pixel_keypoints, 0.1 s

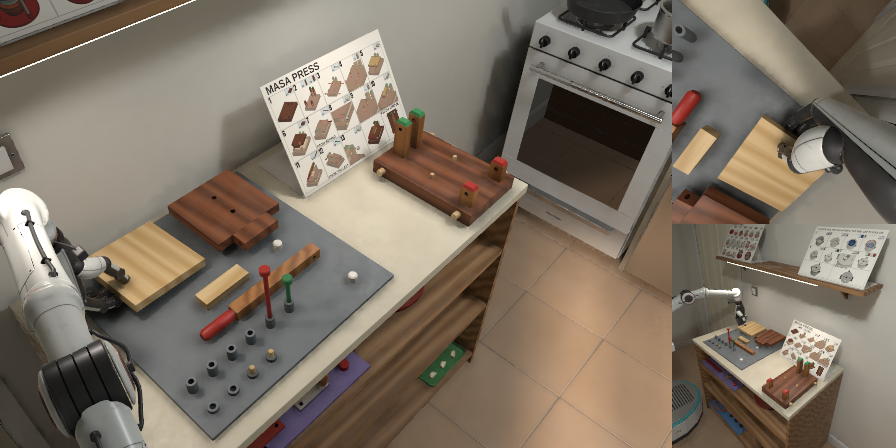R -448 106 1294, 51 -5 86, -36 89 27, 16, tips 26 77 168, 30 116 178, 5 113 179, -18 128 173, -26 46 84. Base. Camera 1070, 1 -71 -71

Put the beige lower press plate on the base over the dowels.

R234589494285572496283584493t502522487i500492500m500487497r500500500l500500500 B500500500
